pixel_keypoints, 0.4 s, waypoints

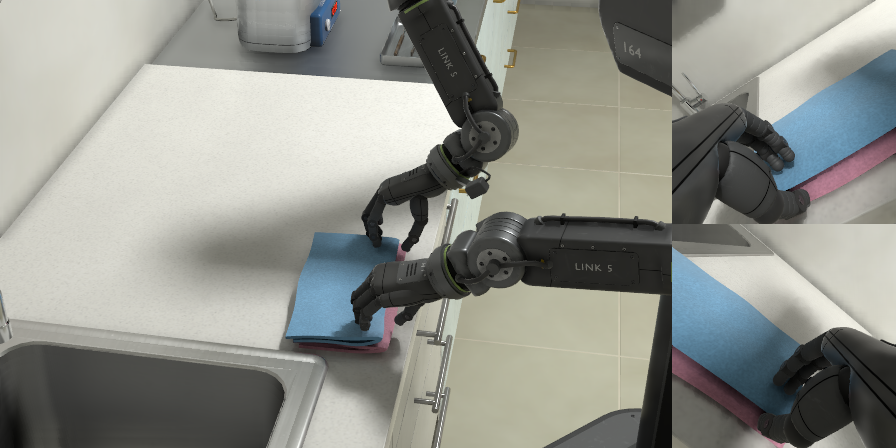R 77 23 1536, -16 88 45, -98 -19 2, 27, tips 13 20 104, 18 59 105, 3 59 105, -10 59 102, -24 61 92. L 61 112 1397, -20 66 72, 96 26 3, 27, tips 13 -19 104, 18 -59 105, 3 -59 105, -10 -59 102, -23 -61 92. Camera 886, -2 -84 -54

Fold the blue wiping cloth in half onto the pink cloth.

R568347492577476492525461493t500487500i500514500m500513500r500513500l501511500 L559491472570605470512589471t500512500i500487500m500486500r500487500l501489500
